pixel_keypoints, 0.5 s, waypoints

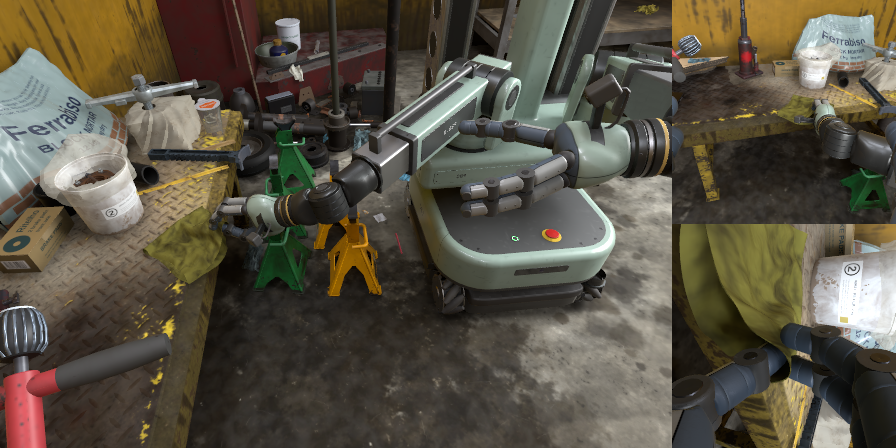R -234 1 808, -91 16 40, -38 -72 -58, 0, tips 0 -6 145, 12 6 146, -12 7 146. L 158 -74 460, -96 2 29, 20 -67 71, 126, tips 0 75 145, 12 -74 147, -12 -74 147. Camera 1024, -4 -73 -68

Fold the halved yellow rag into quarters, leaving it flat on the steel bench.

R432482495388506501377486489t500489501i500510501m500510501 L753390500632355500638462501
